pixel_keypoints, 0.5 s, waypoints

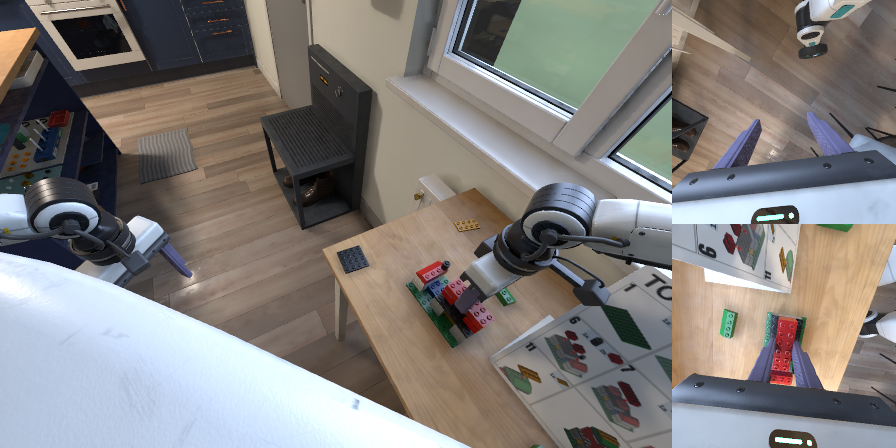R 260 149 517, 0 61 79, -89 37 -28, 30. L -340 138 540, 1 61 79, -38 73 -56, 86. Base. Head 22 52. Camera 592, 0 -62 -79

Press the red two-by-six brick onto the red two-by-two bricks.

R661570510644603512619626503 L298555502313635501351568501 B500500500
